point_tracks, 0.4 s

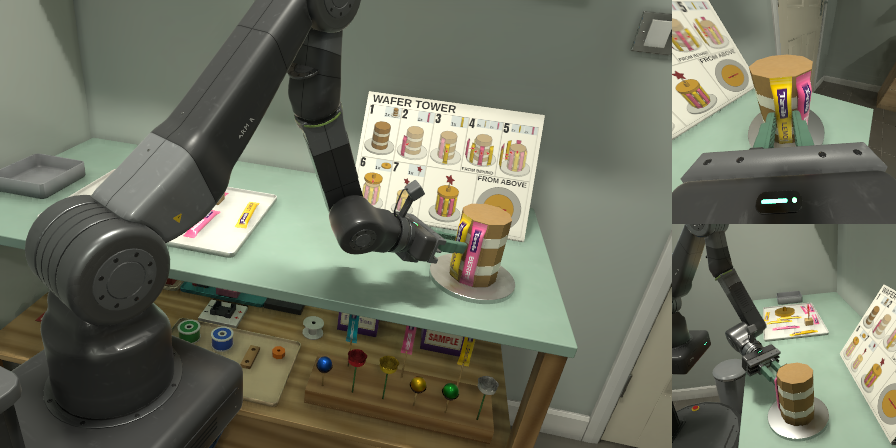R 224 37 991, 85 15 50, 40 43 -81, 24. Base. Camera 561, 9 -88 -46
0: (403.5, 233.7, 0.931)
1: (446.6, 237.1, 1.008)
2: (460.0, 247.7, 0.973)
base: (0.000, 0.000, 0.000)

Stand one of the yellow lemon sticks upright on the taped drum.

0: (404.9, 234.9, 0.933)
1: (445.3, 237.3, 1.017)
2: (463.3, 251.5, 0.970)
